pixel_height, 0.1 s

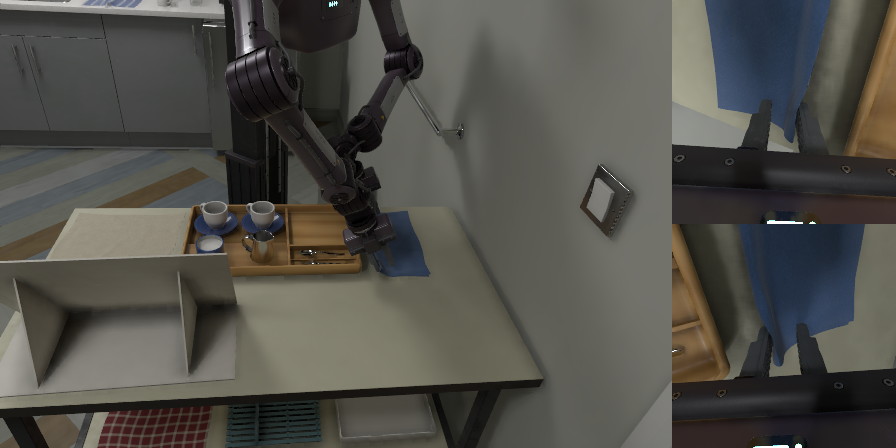R 165 735 876, 46 89 4, 88 -47 8, 24. L 146 735 1091, 47 88 4, -88 47 -8, 24. Base. Camera 758, 4 58 81, 100 -7 0

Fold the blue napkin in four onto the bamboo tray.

R382261026500500500500 L369210027500500500500 B500500500
